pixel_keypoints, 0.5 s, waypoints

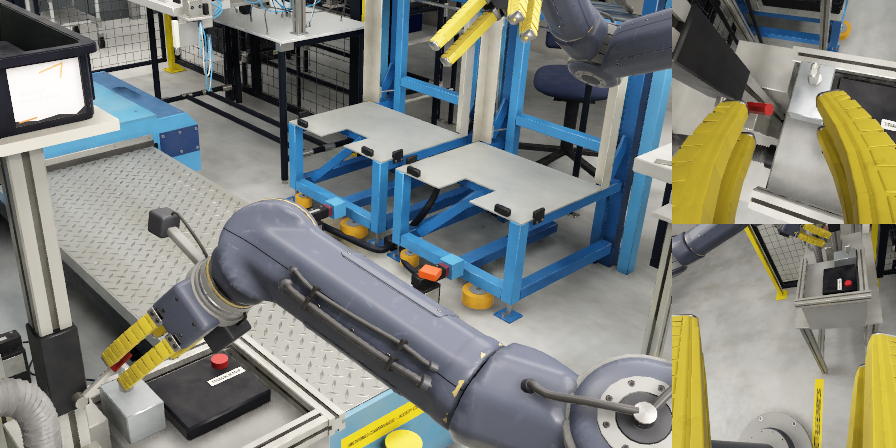R 192 -245 1092, -49 73 -48, -64 8 77, 110. L -209 141 873, -63 51 59, 51 -30 81, 51. Camera 1478, 1 -89 -45

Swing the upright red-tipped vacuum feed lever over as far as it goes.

R673154500 L430556434401604469319679407
